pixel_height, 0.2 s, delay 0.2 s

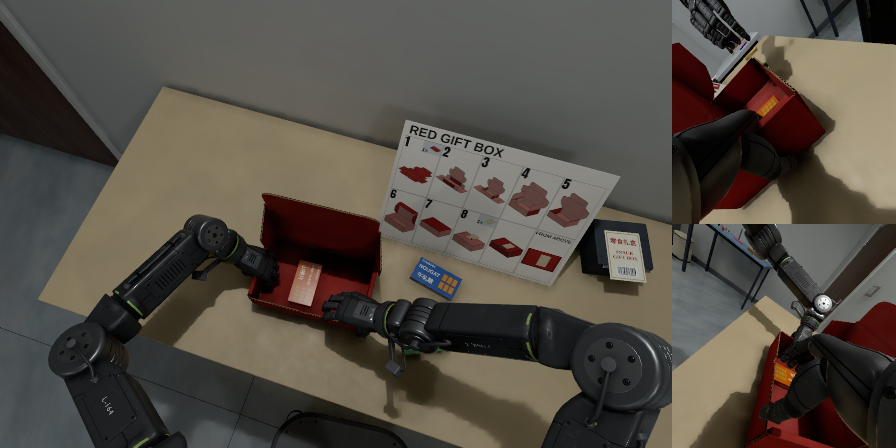R 14 903 169, -23 97 -2, -88 -20 44, 62, tips 13 2 105, 18 76 106, 3 76 106, -10 77 102, -23 78 90. L -170 1013 295, 0 100 0, -95 0 31, 3, tips 13 -32 104, 18 -48 104, 4 -48 104, -11 -48 103, -23 -48 92. Base. Camera 1027, 0 92 39, 100 0 0

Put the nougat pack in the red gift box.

R377320119495536510501t500500500i500499500m500499500r500500500l500499501 L261278014500500500497t506471484i499518491m500508495r501503499l501501500 B500500500
